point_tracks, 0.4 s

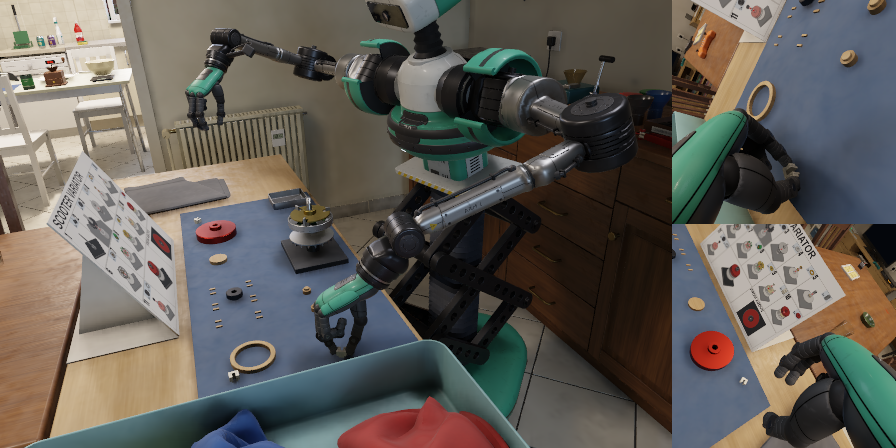R -323 -263 1332, 7 90 43, -60 38 -70, 38, tips 15 20 124, 24 73 125, 6 74 125, -10 40 66, -21 39 60. L 9 202 845, 4 97 22, 99 0 -15, 3, tips 15 -33 124, 16 -60 125, 6 -43 72, -10 -41 65, -21 -40 58. Base. Camera 572, -6 -90 -43
0: (202.2, 74.5, 1.281)
1: (219.1, 119.2, 1.353)
2: (201.8, 124.6, 1.312)
3: (0.015, 0.020, 0.124)
4: (0.024, 0.073, 0.125)
5: (0.006, 0.074, 0.125)
6: (-0.010, 0.040, 0.066)
7: (-0.021, 0.039, 0.060)
10: (337.6, 276.5, 0.818)
11: (347.3, 346.0, 0.843)
12: (333.4, 345.5, 0.847)
13: (0.015, -0.033, 0.124)
14: (0.016, -0.060, 0.125)
15: (0.006, -0.043, 0.072)
16: (-0.010, -0.041, 0.065)
17: (-0.021, -0.040, 0.058)
base: (0.000, 0.000, 0.000)

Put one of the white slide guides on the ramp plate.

0: (202.2, 74.5, 1.281)
1: (219.0, 119.2, 1.353)
2: (201.8, 124.6, 1.312)
5: (0.006, 0.073, 0.125)
10: (333.5, 258.3, 0.819)
11: (343.1, 327.6, 0.846)
12: (331.1, 327.6, 0.849)
13: (0.016, -0.046, 0.120)
14: (0.018, -0.048, 0.121)
15: (0.007, -0.044, 0.068)
16: (-0.010, -0.041, 0.060)
17: (-0.021, -0.040, 0.055)
